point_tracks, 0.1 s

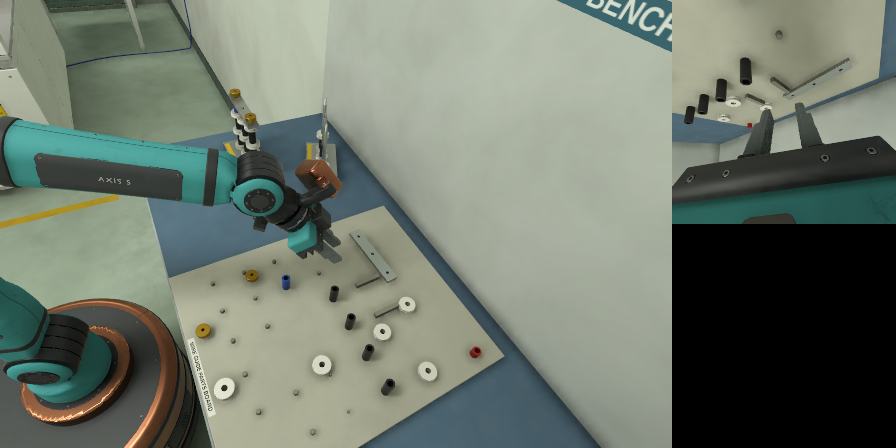R -4 52 725, 54 52 66, -5 -76 64, 30. Base. Camera 701, 10 -65 -75
0: (296.9, 217.0, 0.645)
1: (333.8, 258.7, 0.709)
2: (332.7, 238.8, 0.741)
base: (0.000, 0.000, 0.000)

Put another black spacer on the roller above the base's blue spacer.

0: (299.0, 244.8, 0.636)
1: (336.2, 284.9, 0.698)
2: (335.1, 263.7, 0.731)
